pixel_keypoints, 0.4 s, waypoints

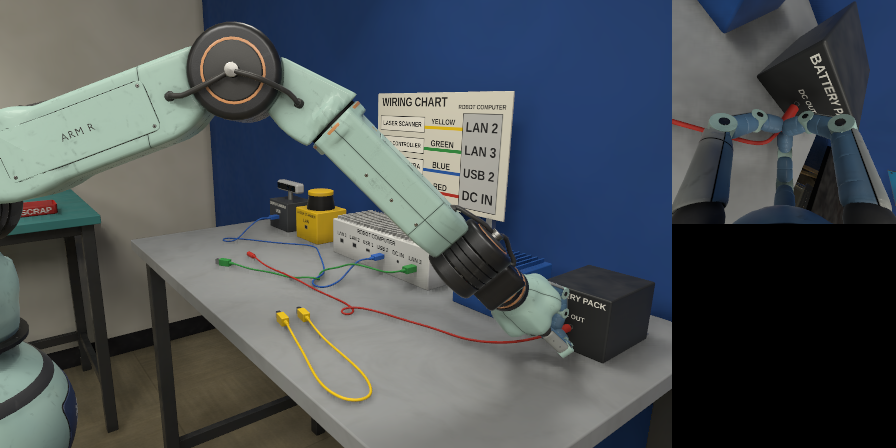R 334 162 752, 68 48 56, 71 -24 -66, 1, tips 0 -9 133, 5 3 131, -8 6 133. Base. Camera 381, 0 -97 -24

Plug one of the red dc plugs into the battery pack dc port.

R683612504714658502725657506t500508495i494496496m509493493 B500500500
